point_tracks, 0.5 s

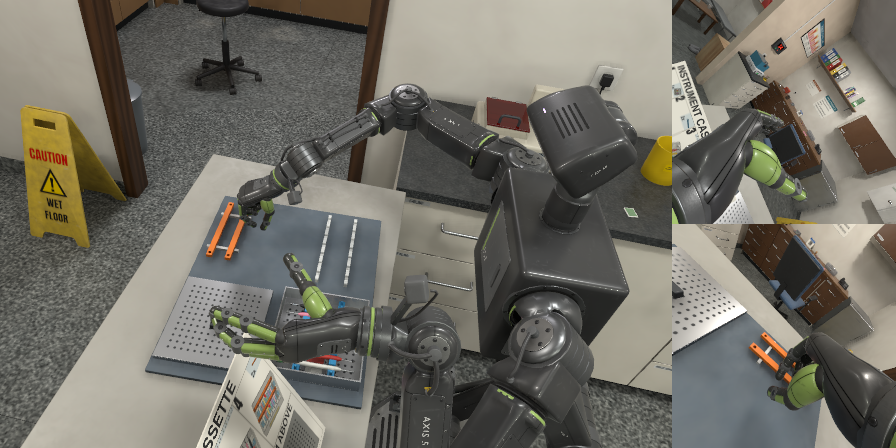R -204 -1 1249, -17 72 68, -98 -9 -15, 4, tips 19 21 125, 20 43 118, 6 36 72, -9 33 67, -19 34 62. L -99 80 638, -73 -54 42, 68 -53 50, 96, tips 15 12 123, 21 -106 124, 4 -106 125, -13 -107 122, -28 -104 102. Base. Camera 1839, 9 -72 -69
0: (254.3, 184.8, 1.167)
1: (256.4, 222.9, 1.250)
2: (246.4, 222.1, 1.247)
3: (0.019, 0.021, 0.125)
4: (0.020, 0.043, 0.118)
5: (0.006, 0.036, 0.072)
6: (-0.009, 0.033, 0.067)
7: (-0.019, 0.034, 0.062)
10: (325.2, 348.8, 0.587)
11: (289.6, 260.5, 0.667)
12: (218.7, 315.9, 0.609)
13: (0.015, 0.012, 0.123)
14: (0.021, -0.106, 0.124)
15: (0.004, -0.106, 0.125)
16: (-0.013, -0.107, 0.122)
17: (-0.028, -0.104, 0.102)
base: (0.000, 0.000, 0.000)

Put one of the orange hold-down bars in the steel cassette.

0: (242.1, 173.0, 1.196)
1: (243.4, 210.9, 1.279)
2: (234.0, 208.5, 1.279)
3: (0.019, 0.020, 0.125)
5: (0.006, 0.037, 0.072)
6: (-0.009, 0.034, 0.067)
7: (-0.018, 0.034, 0.062)
10: (325.2, 349.0, 0.587)
11: (289.6, 260.6, 0.667)
12: (218.7, 316.0, 0.609)
